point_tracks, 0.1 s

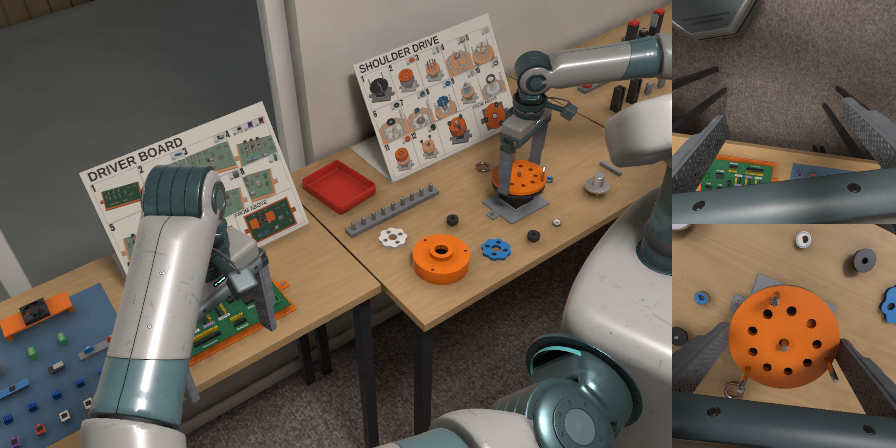R 415 -113 1523, 7 73 68, -68 54 -50, 119. L -136 167 865, 8 75 66, -63 55 -54, 128. Base. Camera 1046, -8 -74 -66
0: (524.7, 129.2, 1.441)
1: (534.7, 158.0, 1.558)
2: (501.3, 188.6, 1.488)
10: (210.0, 289.8, 0.786)
11: (185.4, 392.8, 0.825)
12: (268.4, 317.3, 0.906)
base: (0.000, 0.000, 0.000)

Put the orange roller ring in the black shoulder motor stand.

0: (524.2, 131.2, 1.444)
1: (533.1, 160.8, 1.558)
2: (502.2, 189.2, 1.494)
10: (209.8, 289.9, 0.786)
11: (185.2, 392.9, 0.825)
12: (268.2, 317.3, 0.906)
